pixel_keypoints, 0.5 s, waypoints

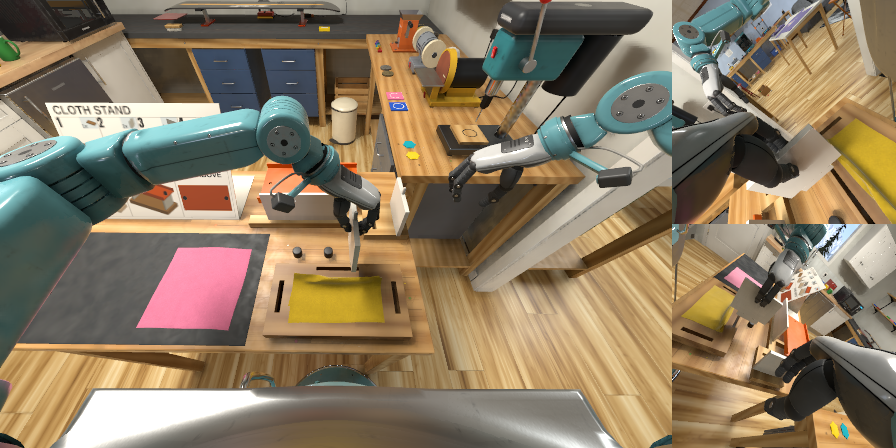R 274 -54 453, 0 60 80, -91 -33 24, 34, tips 15 22 125, 24 70 126, 6 71 126. L 37 5 443, 0 61 80, -100 1 0, 5, tips 15 -36 125, 24 -56 125, 7 -56 126. Base. Head 0 53. Camera 520, 0 -60 -80

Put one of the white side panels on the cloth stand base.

R593359643585433628565432601t500503500i500498500m500498500 L420486382433554397444555396t501486496i499506498m499508496 B500500500
